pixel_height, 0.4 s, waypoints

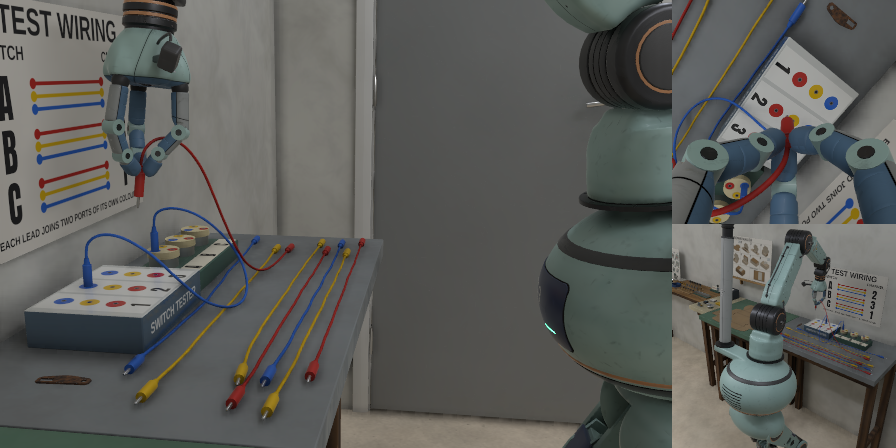R -221 105 787, -8 99 -10, -100 -8 2, 0, tips 0 -7 146, 9 7 146, -5 3 144. Base. Camera 308, 0 22 98, 100 0 0

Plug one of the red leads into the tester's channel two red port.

R136219131512505496499t500512493i485490490m513492491 B500500500
